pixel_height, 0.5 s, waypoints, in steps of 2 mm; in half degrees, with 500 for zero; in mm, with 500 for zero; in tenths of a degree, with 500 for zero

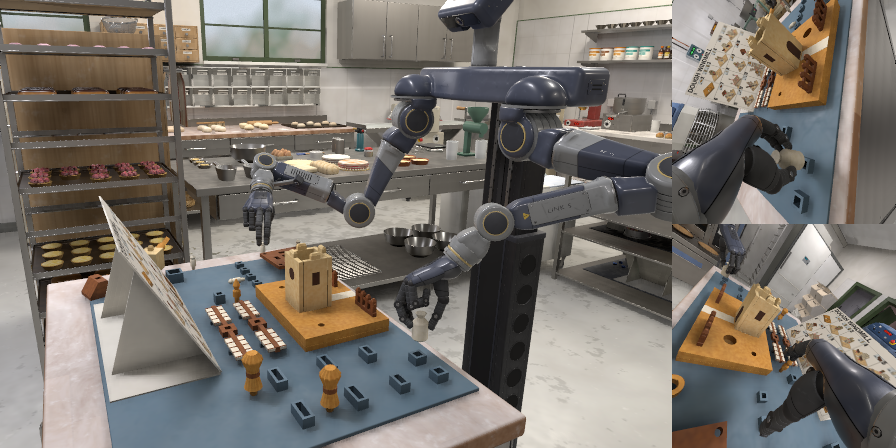R -182 425 1276, 1 95 -31, 5 -31 -95, 96, tips 15 -12 123, 23 106 124, 6 106 125, -10 40 66, -21 39 60. L 171 460 894, -8 97 -24, 96 0 -30, 23, tips 15 -28 124, 24 -65 125, 6 -67 125, -10 -40 59, -21 -40 54. Base. Camera 1448, 0 28 96, 100 -1 0

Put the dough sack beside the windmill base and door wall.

R264240511500500500500t500500500i500500500r500500500l500500500 L381277521502500500486t501489498i499505498m500507498r500499497l500499498 B500500500
